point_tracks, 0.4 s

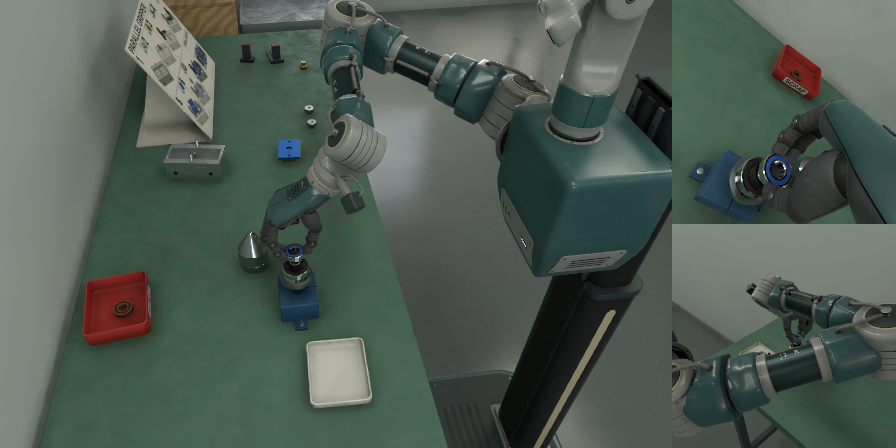R -71 42 929, 1 72 69, -99 10 -9, 27, tips 16 25 124, 23 67 125, 6 66 125, -10 43 56, -22 42 51. Base. Camera 821, -1 -72 -69
0: (288.4, 194.2, 0.846)
1: (306.6, 246.4, 0.931)
2: (279.3, 249.1, 0.927)
3: (0.016, 0.025, 0.124)
4: (0.023, 0.067, 0.125)
5: (0.006, 0.066, 0.125)
6: (-0.010, 0.043, 0.056)
7: (-0.022, 0.042, 0.051)
base: (0.000, 0.000, 0.000)

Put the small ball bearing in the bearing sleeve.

0: (288.7, 196.5, 0.851)
1: (302.5, 248.6, 0.935)
2: (284.1, 250.5, 0.932)
3: (0.017, 0.052, 0.115)
4: (0.021, 0.052, 0.121)
5: (0.006, 0.054, 0.120)
6: (-0.010, 0.042, 0.056)
7: (-0.021, 0.042, 0.051)
